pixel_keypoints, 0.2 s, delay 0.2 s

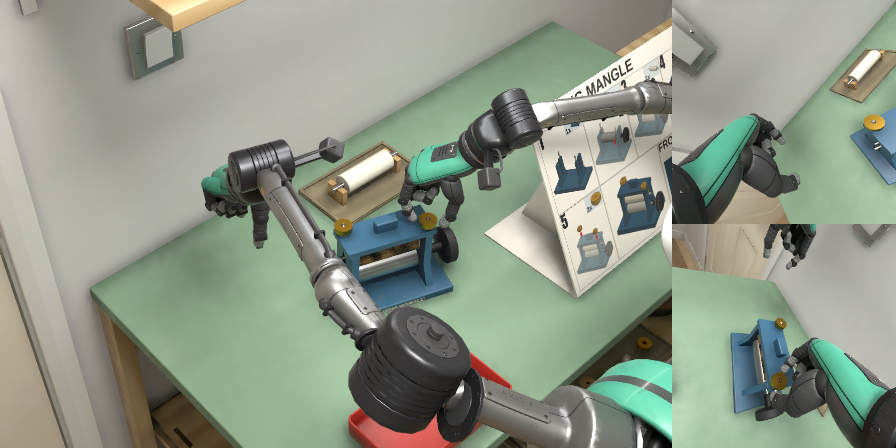R 137 -10 1454, 0 71 70, -97 -18 19, 19, tips 15 23 124, 15 70 125, 6 43 74, -10 40 66, -21 39 60. L -120 0 1362, 0 72 70, 43 63 -64, 32, tips 15 -15 124, 15 -79 125, 6 -44 74, -10 -40 66, -22 -39 60. Base. Camera 1967, 1 -71 -70

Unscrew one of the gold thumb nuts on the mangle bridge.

R596398499601500495578478504t500500500i500500500m500501500r500500500l500500500 L408401500419516501407484499t500500500i500500500m500500500r500500500l500500500 B500500500
